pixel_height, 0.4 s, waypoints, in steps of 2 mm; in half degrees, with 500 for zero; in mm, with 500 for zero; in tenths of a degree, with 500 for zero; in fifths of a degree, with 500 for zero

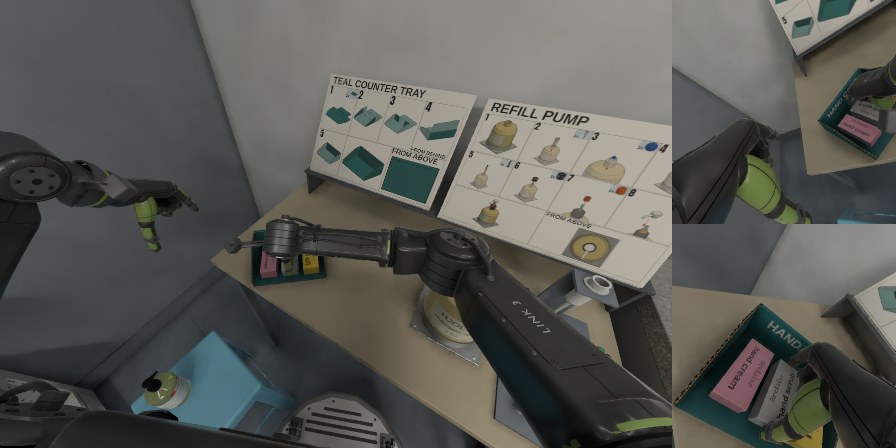R -128 512 377, 0 100 0, -14 0 99, 55, tips 15 -1 125, 15 94 126, 7 45 62, -10 42 56, -22 41 51. L -333 335 330, 0 100 0, -22 0 -98, 72, tips 15 12 123, 15 -106 124, 6 -44 74, -10 -40 66, -22 -39 60. Base. Head 8 45. Camera 1340, 0 71 71, 100 0 0

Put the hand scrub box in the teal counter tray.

R289256414500500500503t500497500i500503500m500500500r500500501l501499501 L176224503500500500501t499501500i500500500m500500500l500500500 B500500500 E499500
